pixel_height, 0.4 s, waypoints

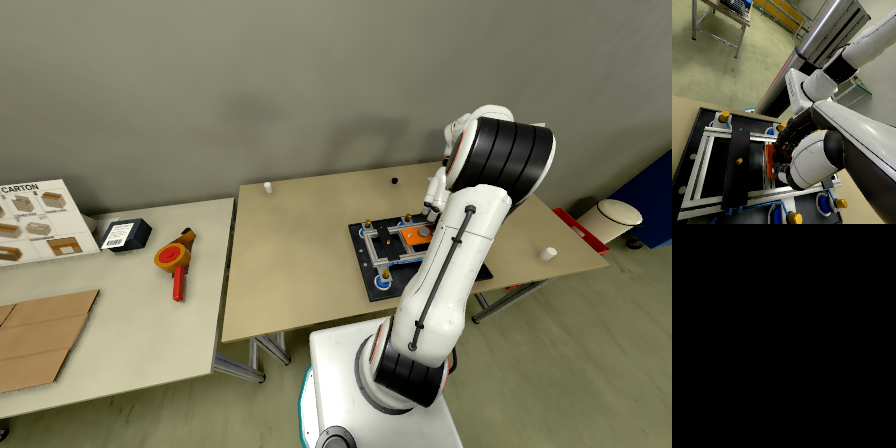R 346 590 470, 0 100 -1, -30 -1 -95, 23, tips 21 44 177, 35 88 178, 9 89 178, -14 58 82, -31 59 74. Base. Camera 726, 0 78 63, 100 0 0

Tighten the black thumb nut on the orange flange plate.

R437225135501424500511t500493500i499508500m500507500r500499502l501499501 B500500500
